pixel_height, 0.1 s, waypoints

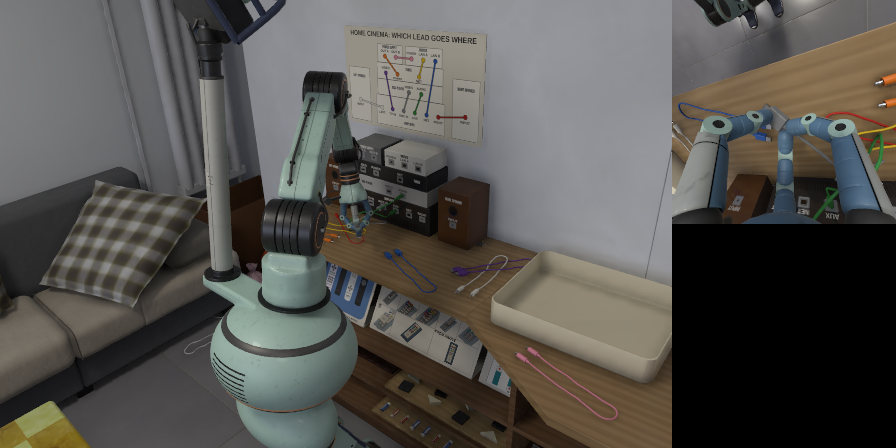R 10 832 1590, 10 97 -22, 4 22 98, 13, tips 0 -23 145, 8 7 137, -7 6 137. Base. Camera 923, -3 45 89, 100 7 0

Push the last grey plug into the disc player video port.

R355222111498464488488t500519490i489492492m510492492 B500500500
